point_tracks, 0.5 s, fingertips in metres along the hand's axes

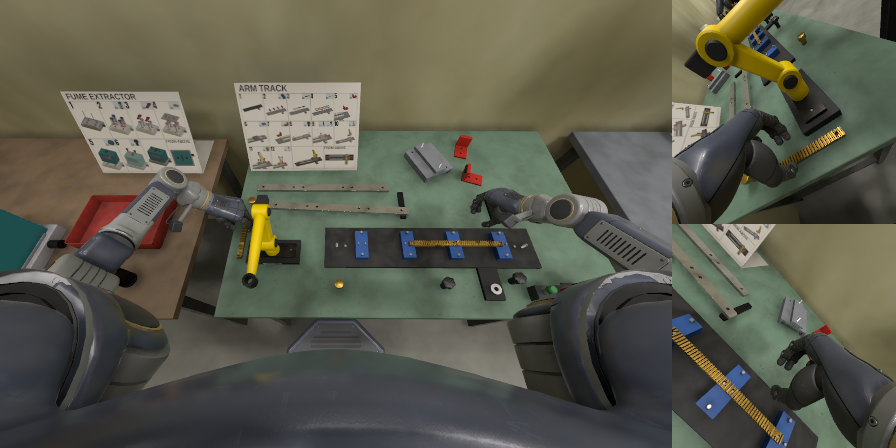R 426 -22 702, 0 46 89, -25 -86 45, 31, tips 15 24 124, 23 70 125, 6 70 125, -10 40 66, -21 39 60. L -312 10 782, 0 47 88, -100 -1 0, 35, tips 15 -22 124, 24 -72 125, 6 -72 125, -10 -40 66, -21 -39 60. Base. Head 0 62. Camera 746, 0 -47 -88
0: (506.0, 191.9, 0.596)
1: (484.8, 223.1, 0.691)
2: (475.6, 208.3, 0.714)
3 thumb: (0.015, 0.024, 0.124)
4 index: (0.023, 0.070, 0.125)
5 middle: (0.006, 0.070, 0.125)
6 ring: (-0.010, 0.040, 0.066)
7 little: (-0.021, 0.039, 0.060)
10: (224.7, 206.7, 0.676)
11: (231.2, 226.0, 0.783)
12: (248.1, 226.2, 0.782)
13 thumb: (0.015, -0.022, 0.124)
14 index: (0.024, -0.072, 0.125)
15 middle: (0.006, -0.072, 0.125)
16 ring: (-0.010, -0.040, 0.066)
17 little: (-0.021, -0.039, 0.060)
base: (0.000, 0.000, 0.000)
head: (0.000, 1.083)

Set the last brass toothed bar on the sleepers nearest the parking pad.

0: (507.0, 192.8, 0.597)
1: (486.0, 224.0, 0.691)
2: (476.5, 209.1, 0.714)
10: (224.9, 206.4, 0.678)
11: (231.2, 225.8, 0.784)
12: (248.1, 225.9, 0.784)
head: (0.001, 1.081)
